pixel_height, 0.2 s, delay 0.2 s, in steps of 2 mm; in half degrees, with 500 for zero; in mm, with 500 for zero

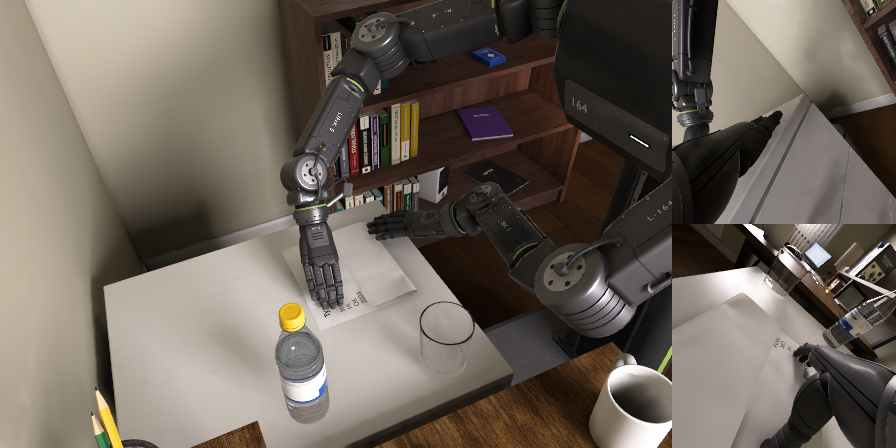R -62 722 681, 0 100 -1, 22 -1 -97, 81, tips 13 -31 89, 18 110 89, 3 111 91, -11 111 87, -26 105 69. L 98 749 791, -29 95 10, 90 30 -32, 25, tips 47 -87 62, 22 -121 81, 4 -129 85, -15 -122 82, -34 -103 71. Camera 1419, -5 65 76, 100 7 0

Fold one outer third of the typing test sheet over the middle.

R330280345502500499500t499501501i500500500m500494504r500500501l501500501 L408246332500500500499t500500500i500500500r500500500l500500500
